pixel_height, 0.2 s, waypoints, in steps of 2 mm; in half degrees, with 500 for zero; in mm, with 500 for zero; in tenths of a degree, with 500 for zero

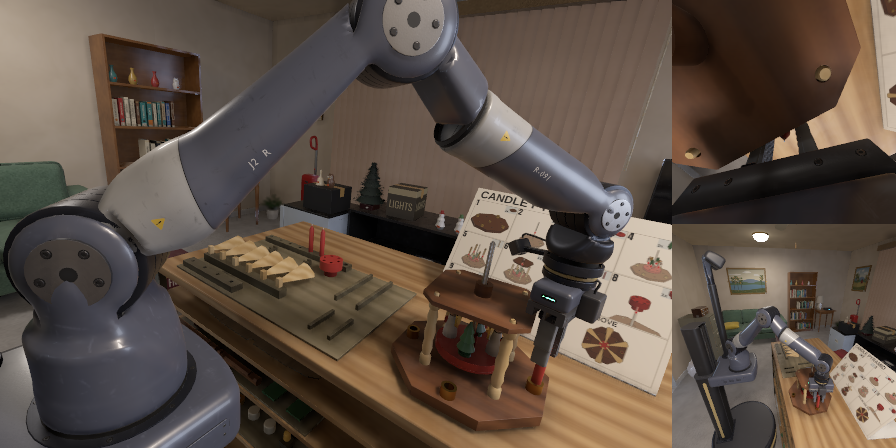R 338 309 424, 0 100 0, 79 0 62, 29. Base. Camera 1287, 2 30 95, 100 -7 0

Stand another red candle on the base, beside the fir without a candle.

R550333504 B500500500
